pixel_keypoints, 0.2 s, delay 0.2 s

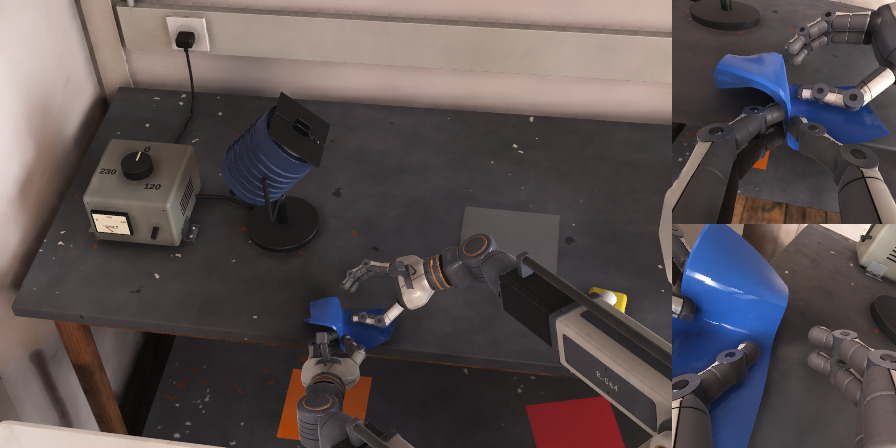R 33 136 1839, -88 32 36, -16 -90 40, 40, tips 0 -29 146, 12 28 146, -12 28 146. L 4 203 1774, 12 -37 92, 99 -6 -15, 0, tips 0 11 147, 12 -7 149, -12 -6 148. Camera 1453, -6 -69 -73

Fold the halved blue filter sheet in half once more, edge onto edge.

R577584501521640501514588502t500497500i500500500m500500500 L493728500507675500496675500t500492497i500507497m500506498
